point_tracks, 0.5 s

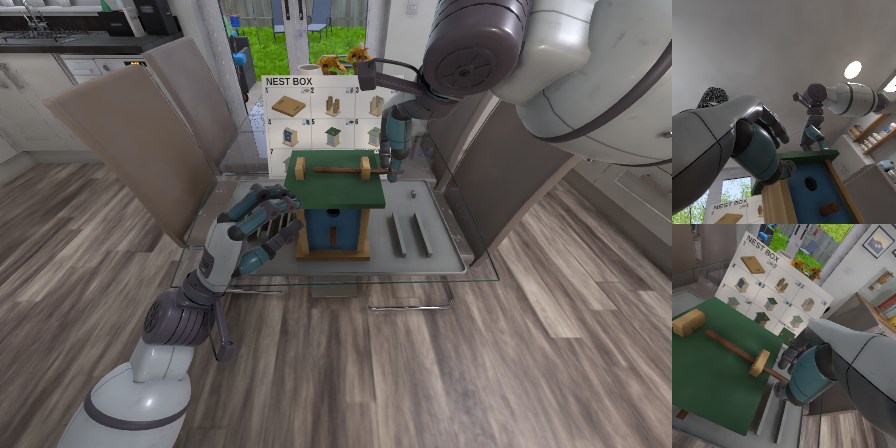R 108 -112 468, -1 69 72, -1 -72 69, 24, tips 21 36 153, 30 80 155, 6 80 155. L -75 -13 406, 76 -46 45, 0 70 72, 33, tips 21 -31 153, 30 -85 155, 6 -85 155. Base. Head 0 46. Camera 470, 0 -69 -72
0: (403.3, 99.9, 0.382)
1: (392.3, 171.8, 0.453)
2: (388.6, 159.3, 0.483)
3: (0.021, 0.036, 0.153)
4: (0.030, 0.080, 0.155)
5: (0.006, 0.080, 0.155)
10: (221.1, 252.0, 0.352)
11: (292.4, 225.9, 0.425)
12: (288.2, 203.3, 0.387)
13: (0.021, -0.031, 0.153)
14: (0.030, -0.085, 0.155)
15: (0.006, -0.085, 0.155)
base: (0.000, 0.000, 0.000)
head: (0.001, 0.802)

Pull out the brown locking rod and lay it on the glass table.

0: (403.3, 99.7, 0.381)
1: (391.8, 170.2, 0.456)
2: (388.9, 160.5, 0.479)
3: (0.021, 0.040, 0.153)
4: (0.030, 0.074, 0.155)
5: (0.006, 0.074, 0.155)
10: (221.0, 252.1, 0.352)
11: (292.4, 226.0, 0.425)
12: (288.1, 203.3, 0.387)
